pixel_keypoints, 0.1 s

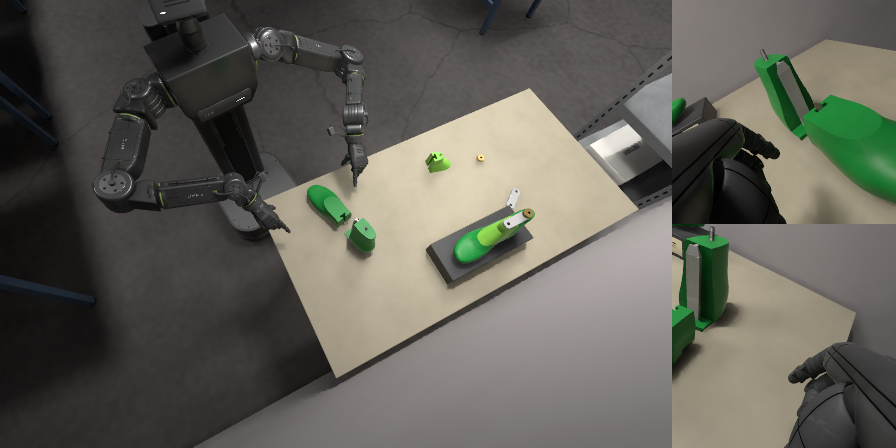R -184 -15 1082, 28 15 95, 55 78 -29, 61, tips 13 -11 103, 12 89 104, 5 37 62, -8 34 56, -18 33 50. L 46 -177 1152, -24 54 81, -43 -81 40, 61, tips 12 11 103, 13 -89 104, 5 -36 63, -8 -34 56, -18 -33 50. Base. Camera 1099, 3 -37 -93

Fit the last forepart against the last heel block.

R449477514455470514471498514t500500500i500500500m500500500r500500500l500500500 L522399501504425493515446501t500500500i500500500m500500500r500500500l500500500 B500500500
